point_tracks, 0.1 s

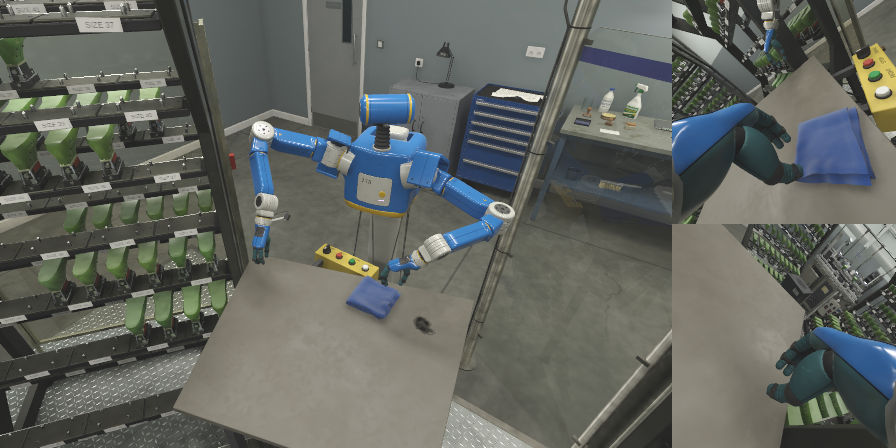R -288 135 1478, 0 80 60, -30 57 -77, 25, tips 16 27 124, 21 67 126, 4 67 125. L 211 212 1359, -13 79 60, 99 11 7, 39, tips 15 -20 125, 21 -74 126, 4 -74 126. Base. Camera 1116, 0 -81 -59
0: (259.2, 233.3, 1.407)
1: (265.5, 253.3, 1.496)
2: (260.4, 260.6, 1.461)
3: (0.016, 0.027, 0.124)
4: (0.021, 0.067, 0.126)
5: (0.004, 0.067, 0.125)
10: (400.0, 256.6, 1.287)
11: (400.2, 281.4, 1.361)
12: (384.6, 279.9, 1.357)
13: (0.015, -0.020, 0.125)
14: (0.021, -0.074, 0.126)
15: (0.004, -0.074, 0.126)
base: (0.000, 0.000, 0.000)

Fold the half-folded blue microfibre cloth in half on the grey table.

0: (259.1, 233.3, 1.407)
1: (265.5, 253.3, 1.496)
2: (260.4, 260.6, 1.461)
3: (0.015, 0.026, 0.124)
4: (0.021, 0.068, 0.125)
10: (399.7, 253.9, 1.281)
11: (401.3, 278.9, 1.354)
12: (385.3, 278.5, 1.348)
14: (0.021, -0.075, 0.126)
15: (0.004, -0.075, 0.126)
